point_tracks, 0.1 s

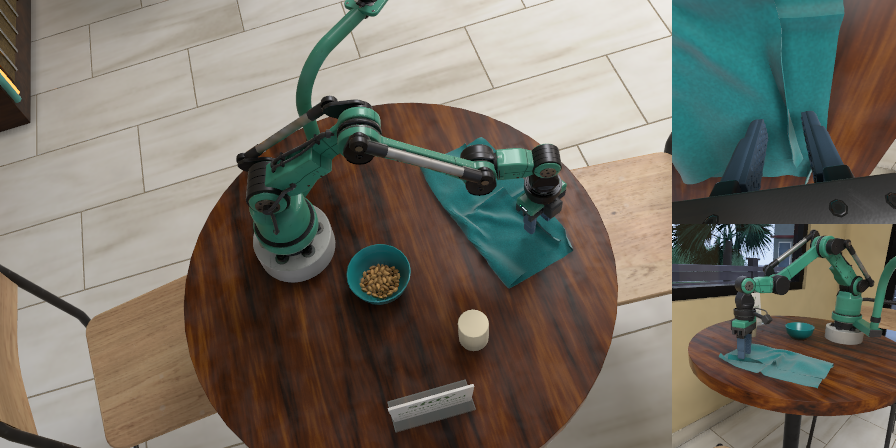R 347 -7 1216, 18 49 85, 79 -59 18, 28. Camera 1866, -17 -50 -85
0: (542.2, 181.1, 1.114)
1: (526.8, 227.3, 1.212)
2: (547.3, 211.0, 1.220)

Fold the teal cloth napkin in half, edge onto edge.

0: (541.2, 185.5, 1.126)
1: (525.9, 230.8, 1.224)
2: (546.4, 214.8, 1.232)
